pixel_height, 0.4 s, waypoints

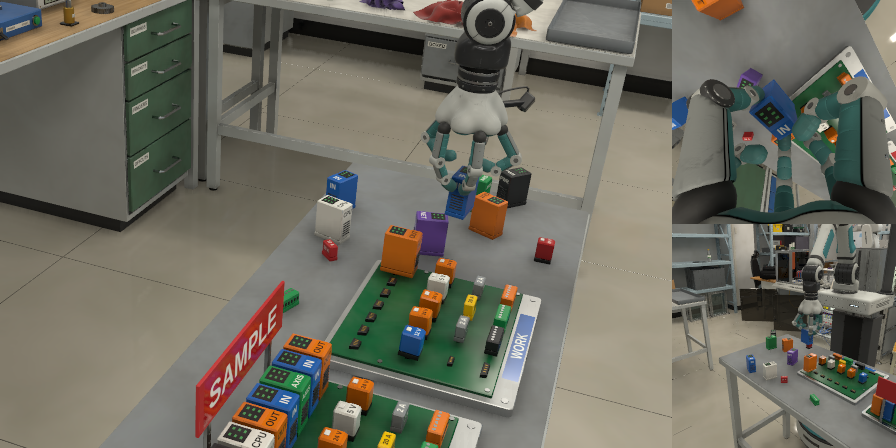R 235 533 1215, 0 100 0, -46 0 -89, 41, tips 0 -49 146, 26 -9 109, 11 15 147, -10 15 146, -25 -8 108. Base. Camera 685, 4 46 89, 100 -8 0

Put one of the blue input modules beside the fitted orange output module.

R440179162499424500485t500505499i500500500m500498499r501495498l500500501
